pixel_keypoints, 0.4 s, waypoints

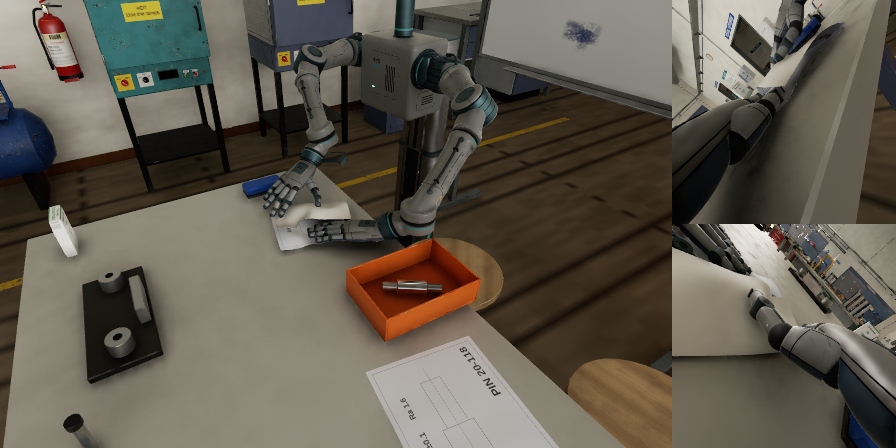R -111 -41 1137, -13 88 45, -56 31 -77, 47, tips 99 72 62, 25 129 104, 5 139 107, -18 142 92, -39 120 81. L 22 73 1021, -37 75 55, 90 45 -2, 27, tips 56 -104 74, 26 -140 92, 4 -151 96, -18 -142 92, -39 -120 81. Camera 1492, -2 -81 -59

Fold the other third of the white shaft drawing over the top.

R464419499470471510450486492t518469484i500500501m500498502r500499500l500500500 L526490502515548502500538502t501500501i500502503m500500500r501500501l500500500
